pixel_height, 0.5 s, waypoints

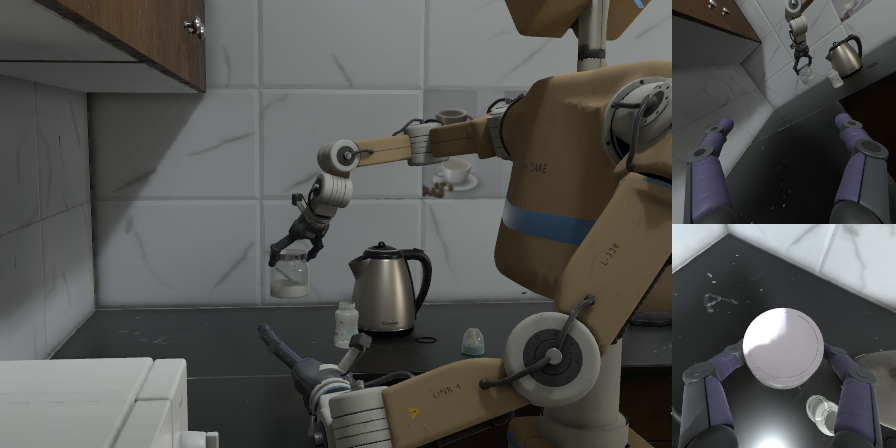R -104 290 1680, -41 72 56, 81 0 59, 71, tips 0 -45 146, 0 43 146. L -44 312 1032, -27 -11 96, 80 53 28, 121, tips 0 69 146, 0 -68 147. Camera 485, 0 12 99, 100 0 0

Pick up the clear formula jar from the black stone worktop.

R244265211500440500485t500535492i500450483 L300371143528480443501t500500500i500499500
